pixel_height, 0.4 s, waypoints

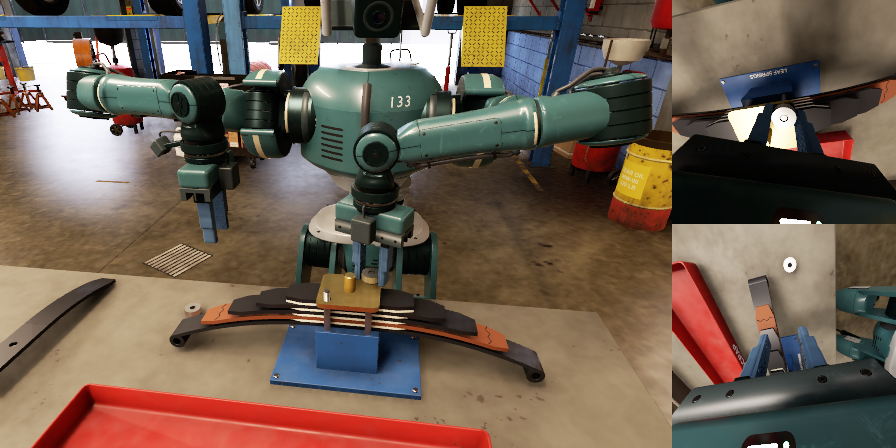R -199 326 635, 0 100 0, 13 0 99, 40. L 57 379 580, 0 100 0, 86 0 -51, 31. Base. Camera 540, 0 45 89, 100 0 0

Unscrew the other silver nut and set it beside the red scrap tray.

R215228214 L371273161500397500487 B500500500
